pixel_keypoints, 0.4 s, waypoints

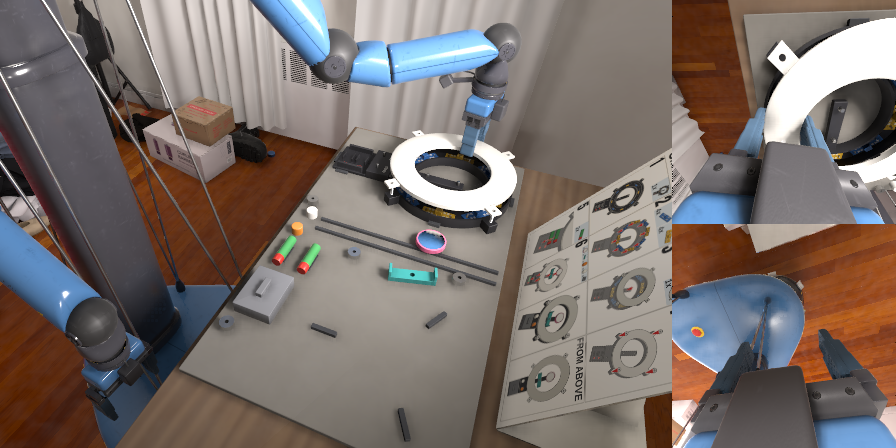R -392 316 872, -3 73 69, -47 60 -65, 94. L 306 -180 1019, -3 73 69, -57 55 -61, 51. Base. Camera 1393, 3 -73 -69

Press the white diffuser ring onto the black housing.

R277695500 L648304505629387508641369502 B500500500
